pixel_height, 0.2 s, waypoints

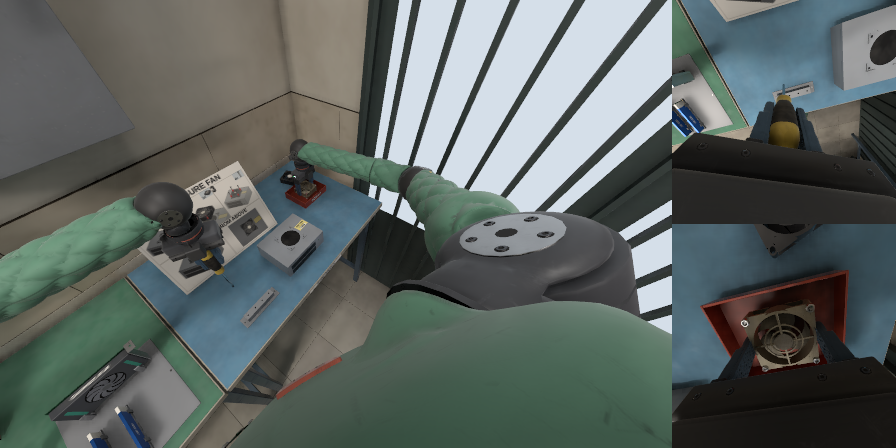R -147 735 836, 0 100 0, 57 0 82, 79. L -319 513 296, 1 100 0, 91 -1 42, 29. Base. Head -38 50. Camera 773, 0 77 64, 100 0 0

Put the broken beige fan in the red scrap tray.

R304187037500500500490 L212260260500500500471 B500500500
